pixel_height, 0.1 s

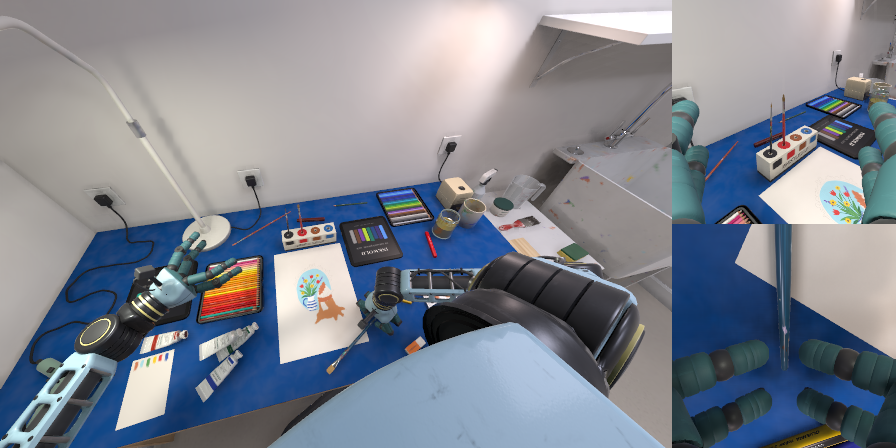R 125 715 239, 0 100 0, -70 0 72, 16, tips 19 -16 109, 19 16 109, -19 16 109, -19 -16 109. L -285 445 295, 55 0 83, 83 0 -55, 112, tips 19 66 131, 19 -66 131, -19 -66 131, -19 66 131. Base. Head -34 49. Camera 720, 0 75 66, 100 0 0

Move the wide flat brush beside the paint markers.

R376317000500500500499t500500500i500500500m500500500r500500500 L214253275 B500500500
